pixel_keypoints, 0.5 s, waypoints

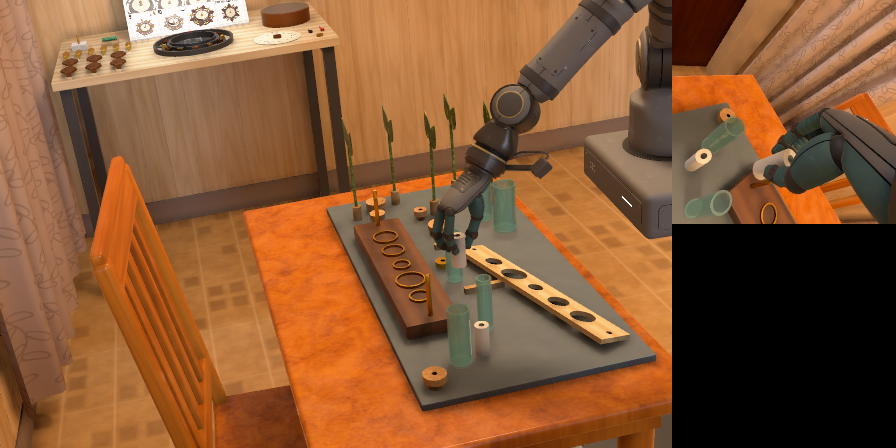R 186 31 1431, 5 89 45, -87 26 -41, 13, tips 14 27 104, 18 51 105, 4 53 105. Base. Camera 845, -11 -89 -43

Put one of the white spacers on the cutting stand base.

R589435526595538524583541529t502517494i499490496m500493497 B500500500
